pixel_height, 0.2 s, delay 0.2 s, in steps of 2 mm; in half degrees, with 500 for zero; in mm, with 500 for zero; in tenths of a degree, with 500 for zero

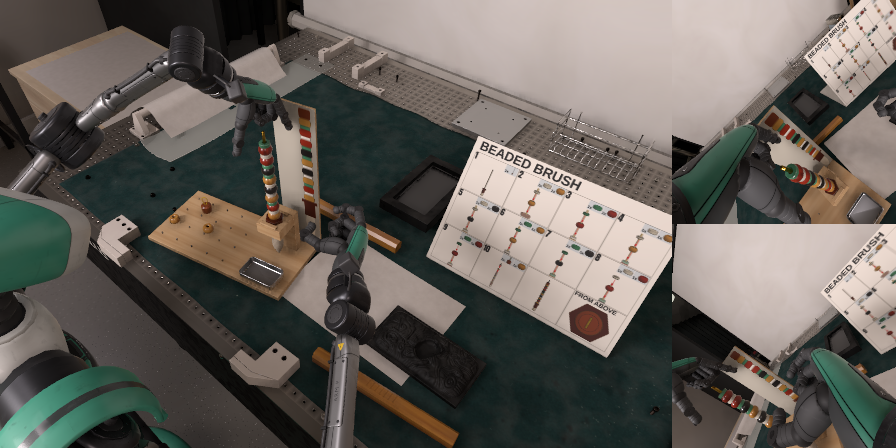R -32 631 632, -66 0 75, 75 0 66, 28, tips 16 17 107, 16 77 108, 6 44 74, -10 40 66, -22 39 60. L -139 554 762, 0 100 0, -75 0 -66, 72, tips 15 12 123, 15 -106 124, 6 -43 74, -10 -41 66, -22 -39 59. Base. Camera 1706, 0 72 70, 100 1 0

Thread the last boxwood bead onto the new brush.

R320214538t500500500i500500500m500500499r500500500l500500500 L255133577500500500477t500483502i500512502m500500500r500500500l501501501 B500500500
